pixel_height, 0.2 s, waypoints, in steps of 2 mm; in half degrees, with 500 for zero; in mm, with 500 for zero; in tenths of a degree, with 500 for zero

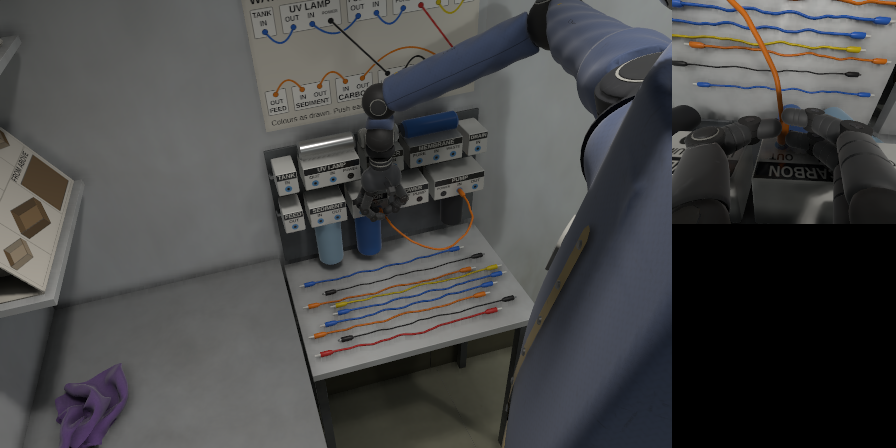R 44 950 1271, -2 100 8, -97 0 -25, 1, tips 0 -14 159, 15 6 161, -15 13 161. Base. Camera 1883, -6 61 79, 100 9 0

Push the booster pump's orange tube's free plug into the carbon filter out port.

R380212467501500500499t500514490i500488491m500487492 B500500500
